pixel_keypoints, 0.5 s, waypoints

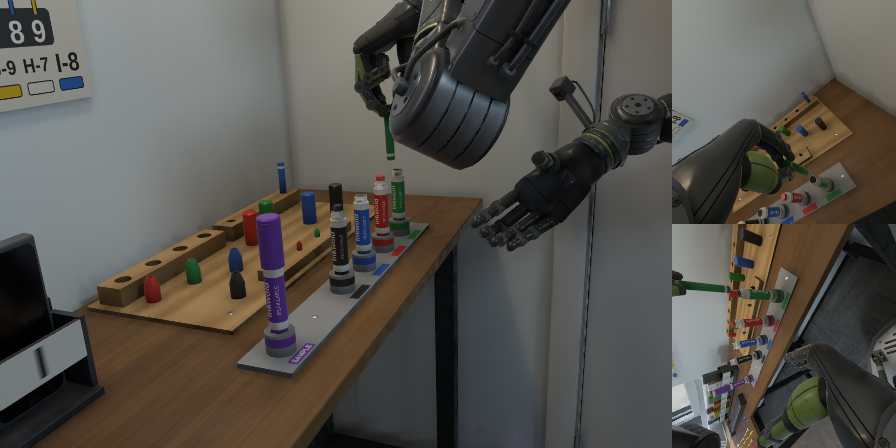R 213 -38 769, -68 19 -71, -44 67 60, 96, tips 15 -12 123, 21 106 124, 4 106 125, -13 107 122, -28 104 102. L 73 -164 867, 6 95 31, 90 8 -43, 2, tips 15 -38 124, 24 -57 125, 6 -53 125, -10 -43 56, -22 -41 51. Camera 1045, -6 -95 -30

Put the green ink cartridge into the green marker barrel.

R712432500701402500643500501t500500500 L554194498563330498551330496t501492497i499506498m500502499r500500500l501501501
